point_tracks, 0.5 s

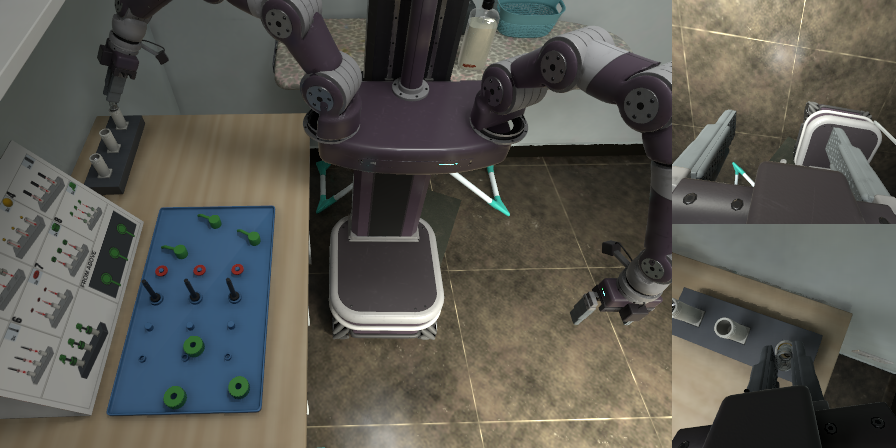R -556 -322 1098, -48 72 50, -53 -69 49, 18. L 552 192 921, -1 59 81, -100 -1 0, 94. Base. Camera 1633, 1 -59 -81
0: (122.2, 48.6, 1.038)
1: (113.0, 97.3, 1.089)
2: (108.7, 88.9, 1.108)
10: (632.1, 288.5, 0.823)
11: (573.0, 315.1, 0.921)
12: (627.9, 315.6, 0.921)
base: (0.000, 0.000, 0.000)

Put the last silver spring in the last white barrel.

0: (112.3, 50.1, 1.028)
1: (111.4, 99.4, 1.093)
2: (107.7, 92.0, 1.109)
10: (632.0, 288.5, 0.823)
11: (573.0, 315.1, 0.921)
12: (627.9, 315.5, 0.920)
